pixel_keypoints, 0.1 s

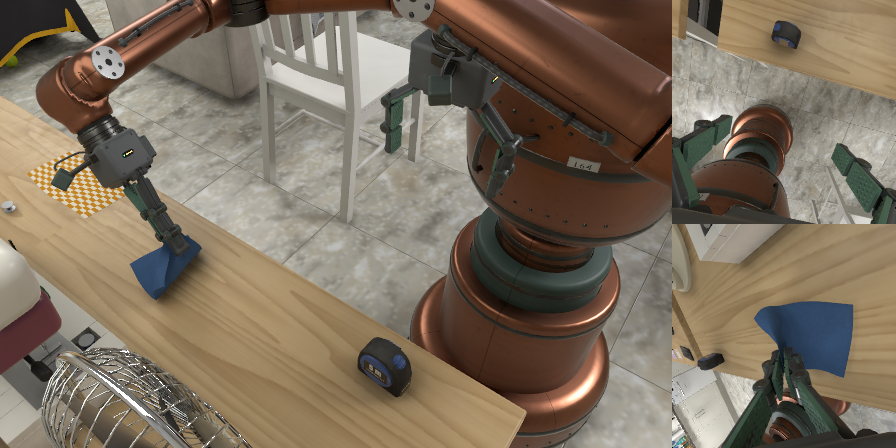R -253 29 899, 48 83 28, -61 8 79, 4. L 138 -71 754, 1 71 71, -80 -42 44, 138. Camera 1466, -1 -71 -71

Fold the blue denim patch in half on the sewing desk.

R295429500341526502337527498 L615299500
